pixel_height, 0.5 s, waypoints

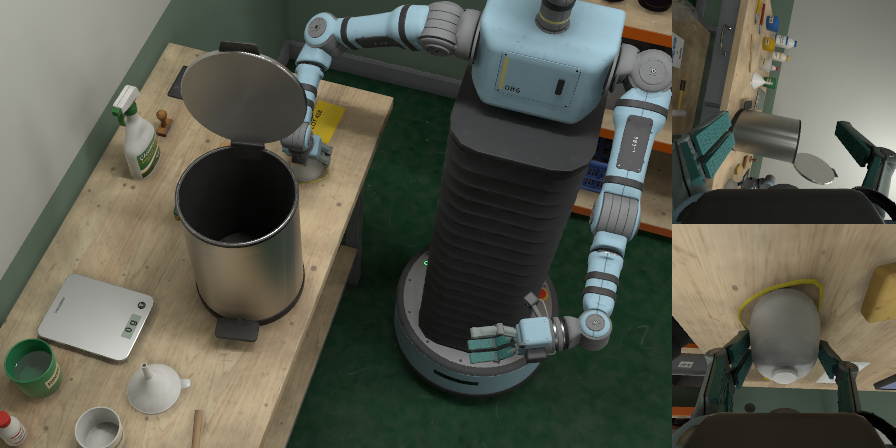R -72 1786 1373, 10 89 45, -98 0 21, 80. L 248 1553 747, -99 12 -6, -11 -98 -18, 120. Camera 1823, 0 84 55, 100 0 0

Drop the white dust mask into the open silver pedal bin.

R307166069489492526496 L468342270500500500500
